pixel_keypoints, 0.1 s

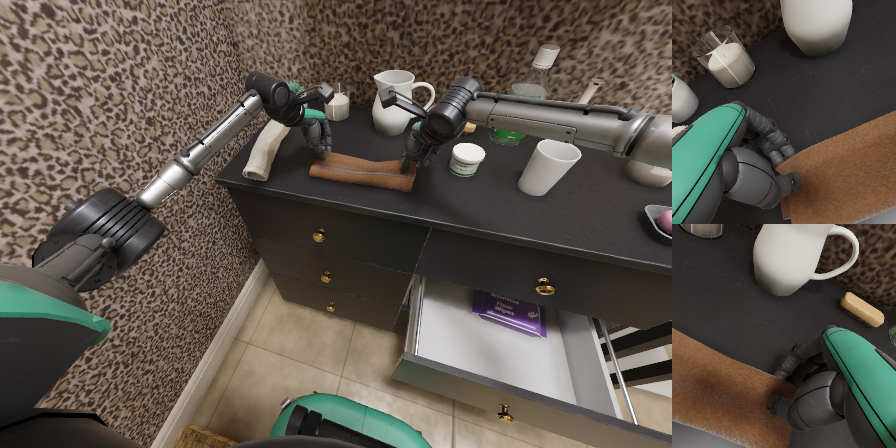R 163 -139 598, -17 59 79, 32 -72 61, 11, tips 15 33 125, 21 59 125, 4 59 125, -12 59 121, -28 60 109. L -29 -183 652, 25 68 69, -30 73 -61, 14, tips 15 -32 125, 21 -62 125, 4 -60 125, -13 -60 121, -27 -61 109. Base. Head 18 42. Camera 1266, -5 -64 -77

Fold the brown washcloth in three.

R592334489567412493570398498t500495500i500506501m500506500r500507500l500507500 L473316488485393491491379496t500505500i500495500m500494500r500493500l500492500 B500500500
